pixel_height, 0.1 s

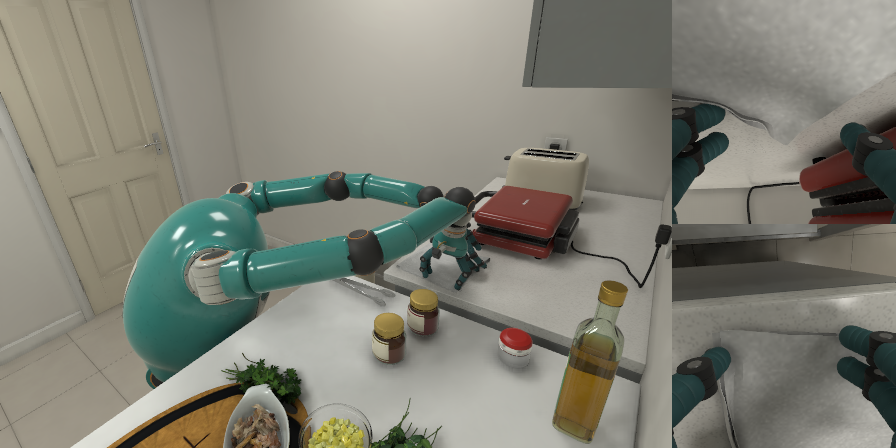R 254 592 870, -10 99 9, -76 -13 63, 72, tips 0 -45 145, 12 44 146, -12 44 146. L 382 586 965, 61 79 -7, 26 -12 96, 76, tips 0 47 146, 12 -47 147, -12 -46 147. Camera 614, -3 43 90, 100 7 0

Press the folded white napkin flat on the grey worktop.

R442277022500500500501t500500500i500499500m500500500 L477255028500500500501t500500500i500500500m500500500
